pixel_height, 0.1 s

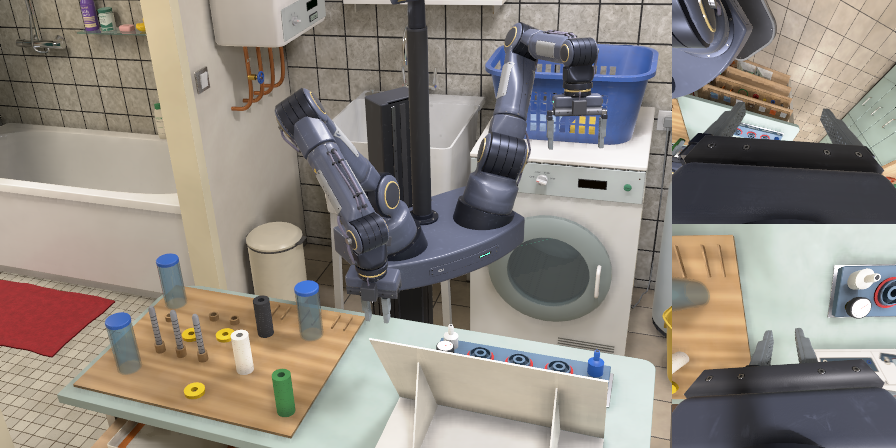R 15 985 1416, 4 99 11, 95 -1 -30, 31. L 538 772 1796, -2 98 -20, 99 0 -12, 110. Base. Camera 1125, -4 47 88, 100 8 0

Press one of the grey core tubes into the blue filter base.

R352312146499500501500 L575143353500500500500 B500500500
